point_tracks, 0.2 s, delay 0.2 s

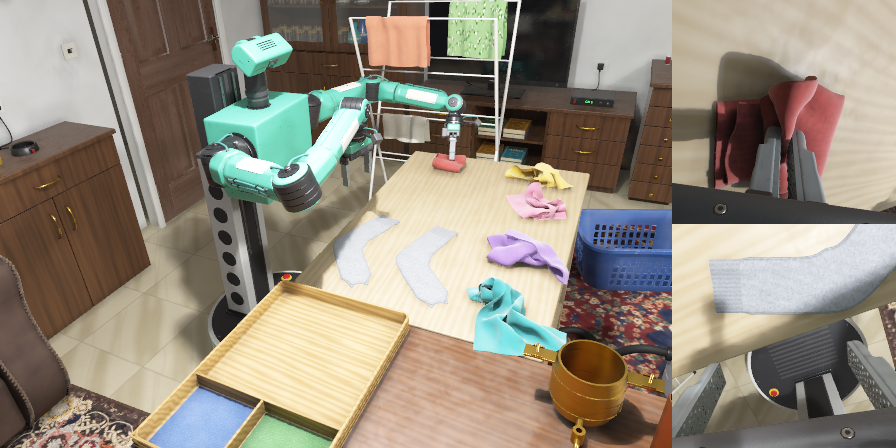R 66 -150 1626, 6 86 51, -61 44 -66, 100. L 454 -261 2070, -8 100 -4, -23 -5 -97, 7. Base. Camera 1668, -7 -86 -51
0: (354.6, 137.7, 1.564)
1: (367.6, 167.2, 1.665)
2: (344.6, 181.9, 1.586)
10: (453.0, 126.0, 2.075)
11: (450.9, 155.7, 2.057)
12: (451.0, 156.9, 2.083)
base: (0.000, 0.000, 0.000)

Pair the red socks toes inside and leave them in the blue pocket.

0: (354.6, 137.7, 1.565)
1: (367.6, 167.1, 1.665)
2: (344.6, 181.9, 1.586)
10: (453.2, 123.5, 2.079)
11: (451.0, 152.6, 2.051)
12: (451.2, 154.8, 2.097)
